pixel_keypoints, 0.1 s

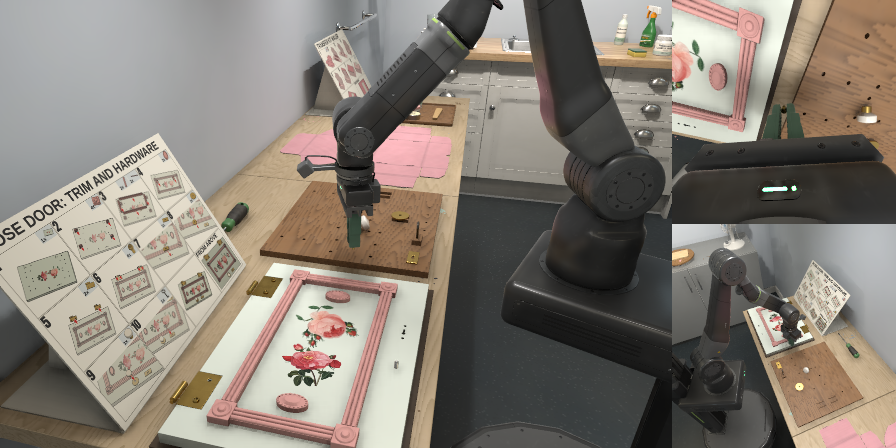R 33 27 985, 0 88 47, -15 -46 88, 8. Base. Camera 545, 0 -89 -46

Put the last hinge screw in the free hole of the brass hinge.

R506441471508536476504528469 B500500500
